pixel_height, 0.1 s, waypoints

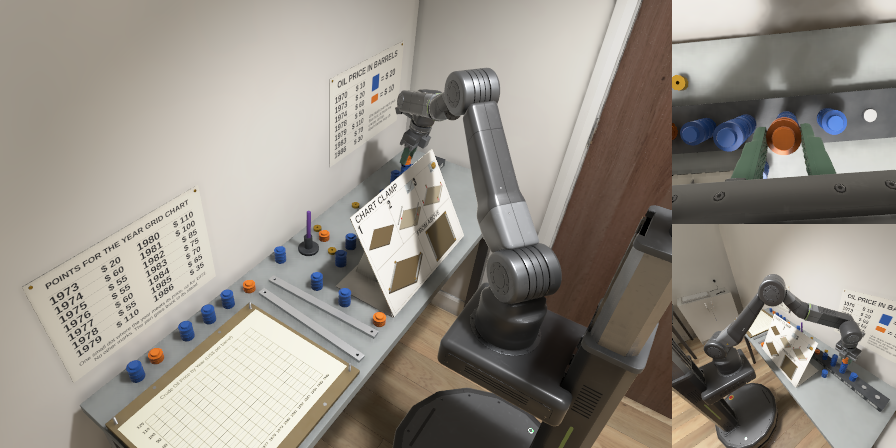R 246 886 1469, -21 97 15, 60 0 80, 33. Base. Camera 1011, 0 62 78, 100 -1 0

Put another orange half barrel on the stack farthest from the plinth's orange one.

R405160115500500501468 B500500500
